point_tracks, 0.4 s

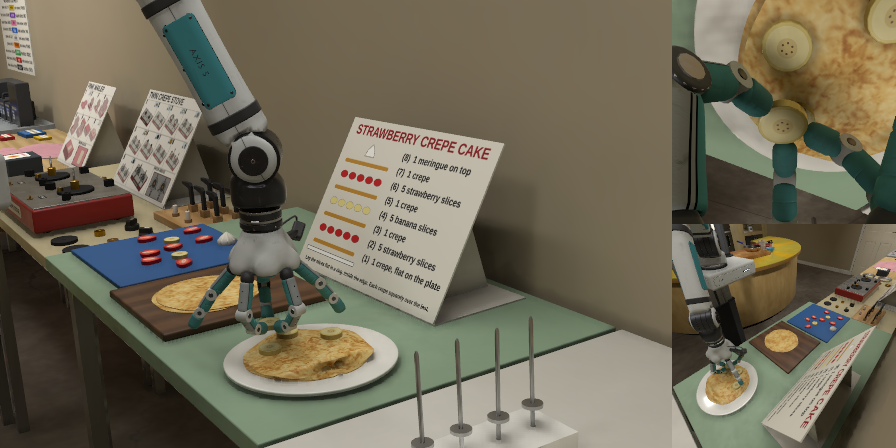R -95 148 1360, 6 96 27, 15 26 -95, 30, tips 0 -25 132, 106 -34 135, 13 18 133, -12 17 132, -105 -34 136. Base. Camera 544, -6 -96 -26
0: (262.2, 246.6, 1.328)
1: (267.3, 320.5, 1.384)
2: (270.1, 333.0, 1.336)
3: (0.000, -0.025, 0.132)
4: (0.106, -0.034, 0.135)
5: (0.013, 0.018, 0.133)
6: (-0.012, 0.017, 0.132)
7: (-0.105, -0.034, 0.136)
base: (0.000, 0.000, 0.000)

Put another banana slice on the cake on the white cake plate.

0: (292.4, 268.3, 1.271)
1: (296.7, 345.2, 1.325)
2: (300.3, 358.4, 1.279)
3: (0.000, -0.024, 0.131)
5: (0.012, 0.017, 0.132)
6: (-0.011, 0.016, 0.132)
